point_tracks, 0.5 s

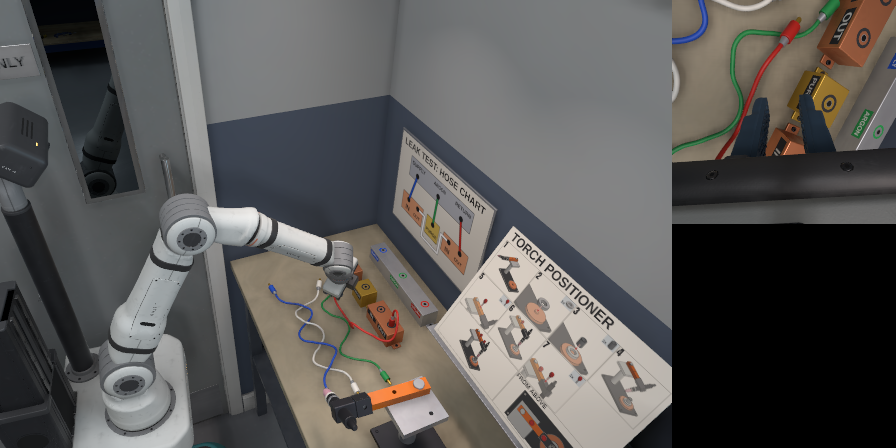R 17 174 1433, 5 42 91, 47 -81 34, 26. Camera 1975, 4 -78 -62
0: (339.1, 271.9, 1.324)
1: (337.3, 293.4, 1.425)
2: (345.0, 279.3, 1.440)

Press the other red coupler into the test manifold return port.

0: (338.2, 267.2, 1.359)
1: (331.4, 286.7, 1.462)
2: (343.7, 276.7, 1.475)
